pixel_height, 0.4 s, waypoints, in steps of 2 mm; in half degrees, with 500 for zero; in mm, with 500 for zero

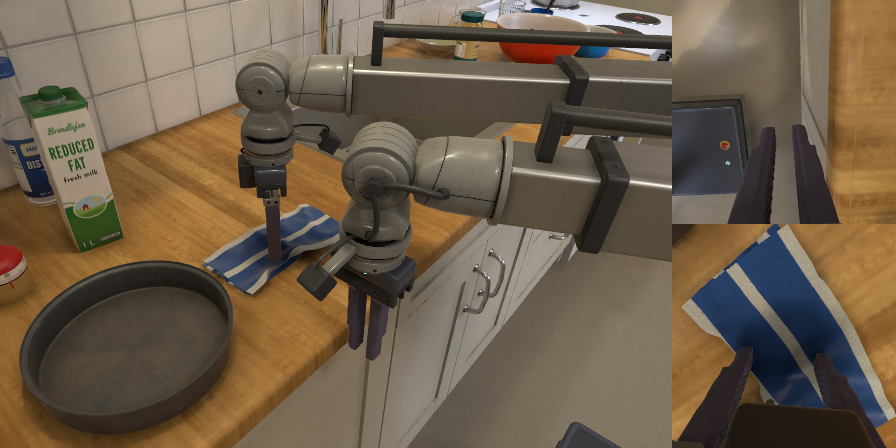R -80 458 582, -1 100 0, -15 0 99, 52. L 46 458 389, 0 100 0, -78 0 62, 14. Camera 1398, 2 59 81, 100 -3 0

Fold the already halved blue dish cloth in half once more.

R276233470500564500500 L364342470
